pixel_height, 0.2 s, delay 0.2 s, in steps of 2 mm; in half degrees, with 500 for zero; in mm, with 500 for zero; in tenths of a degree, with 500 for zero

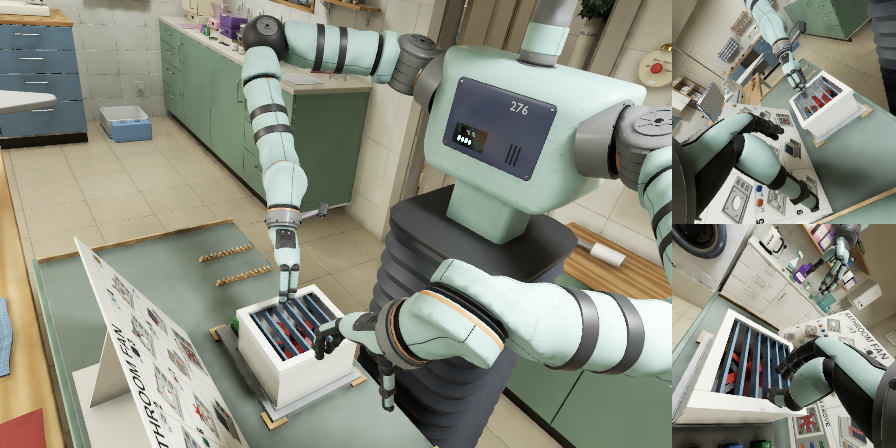R -17 511 610, 4 99 -13, 11 -13 -99, 21, tips 12 23 104, 17 56 105, 4 57 105. L 79 407 353, 0 100 1, 72 0 -70, 81, tips 13 10 103, 18 -89 104, 3 -90 105. Base. Camera 1512, 7 51 86, 99 -14 0

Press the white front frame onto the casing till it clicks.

R290297500504534498500t500500500i500500500m500500499 L354373552 B500500500
